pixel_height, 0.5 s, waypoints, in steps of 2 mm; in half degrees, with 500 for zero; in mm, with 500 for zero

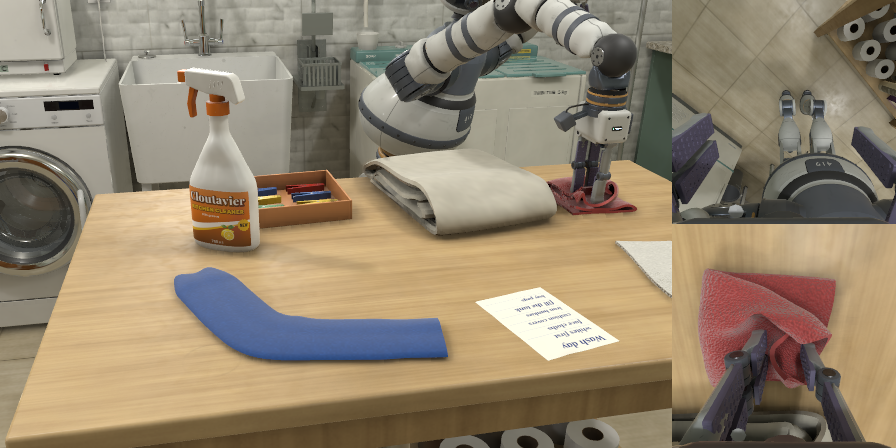R 447 411 1146, -1 100 4, 22 4 -97, 32. L 553 234 1685, 0 100 0, -56 0 -83, 120. Camera 1296, 0 39 92, 100 0 0

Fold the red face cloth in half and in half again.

R597183447500500500500 L568040531
